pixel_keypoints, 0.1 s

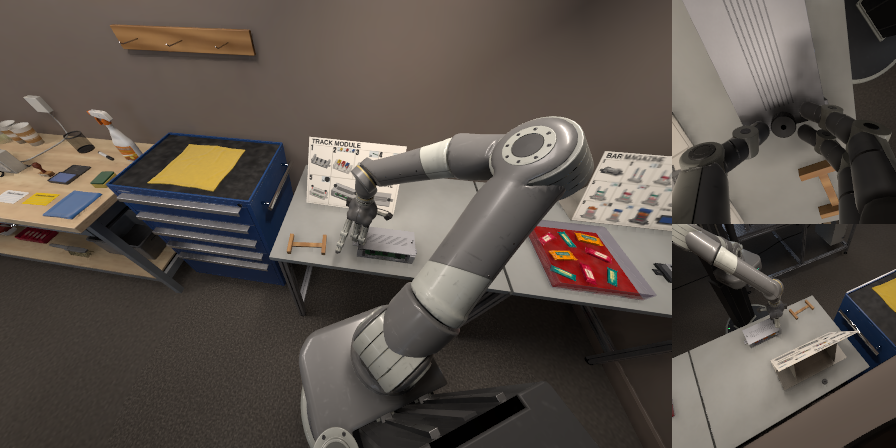R 95 31 883, 0 63 77, -49 68 -55, 34, tips 0 -30 176, 30 27 178, 0 27 178, -30 124 157. Base. Camera 788, 0 -63 -78

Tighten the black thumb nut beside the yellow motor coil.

R526479500526505496521515504t500501500i500500500m500498500r500500501 B500500500
